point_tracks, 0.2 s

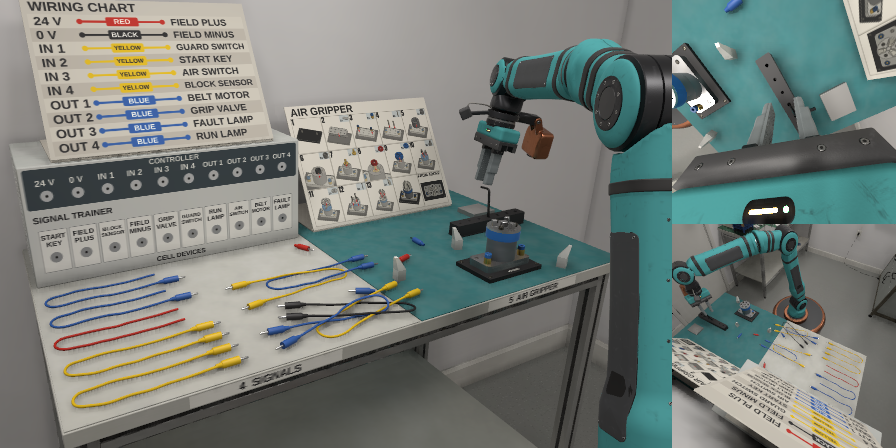R 342 -107 1321, -21 93 30, -24 -34 91, 28. Base. Camera 485, 2 -94 -35
0: (498.7, 125.1, 1.285)
1: (488.6, 179.2, 1.299)
2: (478.5, 173.6, 1.343)
base: (0.000, 0.000, 0.000)

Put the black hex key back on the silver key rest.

0: (494.0, 125.5, 1.298)
1: (490.5, 179.6, 1.301)
2: (471.6, 175.2, 1.331)
